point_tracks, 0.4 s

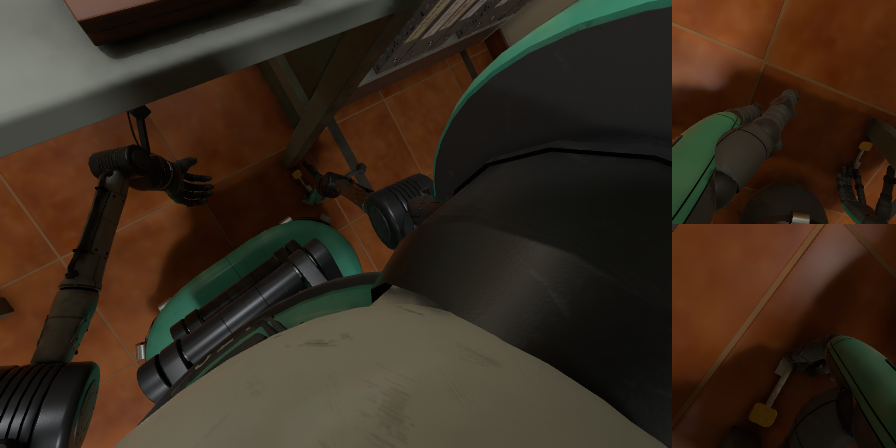R -89 -147 928, -60 -54 59, 11 68 73, 96, tips 15 -12 123, 21 107 124, 4 107 125, -12 107 121, -29 104 102. L -269 -102 651, 71 0 70, 70 -7 -71, 0, tips 65 -96 79, 23 -80 105, 5 -84 111, -13 -79 106, -32 -69 91. Base. Head -40 62. Camera 949, 33 -6 -94
0: (329.4, 196.1, 0.857)
1: (304.8, 163.7, 0.885)
2: (311.0, 191.7, 0.970)
3: (0.015, -0.012, 0.123)
4: (0.021, 0.107, 0.124)
5: (0.004, 0.107, 0.125)
6: (-0.012, 0.107, 0.121)
7: (-0.029, 0.104, 0.102)
10: (158.7, 172.6, 0.567)
11: (220.3, 178.1, 0.644)
12: (216.8, 179.7, 0.659)
13: (0.065, -0.096, 0.079)
14: (0.023, -0.080, 0.105)
15: (0.005, -0.084, 0.111)
16: (-0.013, -0.079, 0.106)
17: (-0.032, -0.069, 0.091)
base: (0.000, 0.000, 0.000)
head: (-0.699, 1.081)

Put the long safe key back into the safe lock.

0: (329.1, 196.6, 0.856)
1: (304.5, 164.1, 0.884)
2: (310.7, 192.0, 0.969)
4: (0.020, 0.113, 0.121)
5: (0.004, 0.106, 0.126)
7: (-0.029, 0.105, 0.103)
10: (158.7, 172.6, 0.567)
11: (220.3, 178.1, 0.644)
12: (216.8, 179.7, 0.658)
15: (0.004, -0.085, 0.112)
16: (-0.013, -0.078, 0.106)
17: (-0.032, -0.069, 0.092)
head: (-0.702, 1.081)
